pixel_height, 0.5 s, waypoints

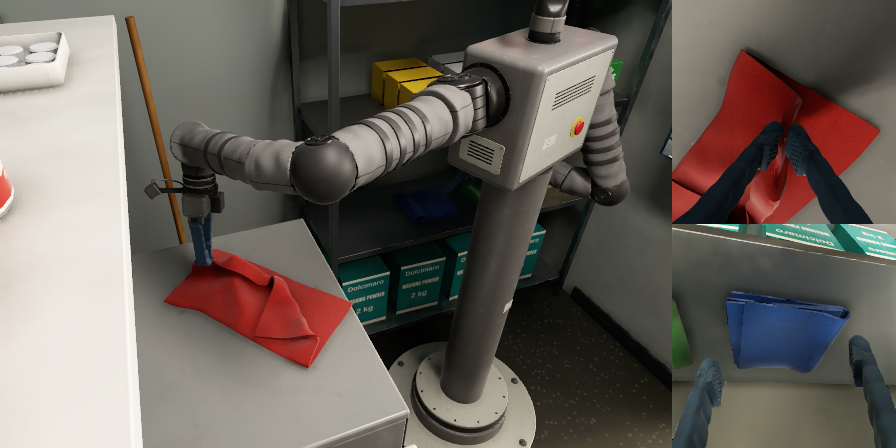R 414 895 1415, -31 88 36, -76 0 -65, 124. L -280 674 785, -6 98 -18, 3 18 98, 4. Camera 1037, 0 60 80, 100 0 0

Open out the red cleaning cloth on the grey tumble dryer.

R453188142500500500500 L208251338471553502496
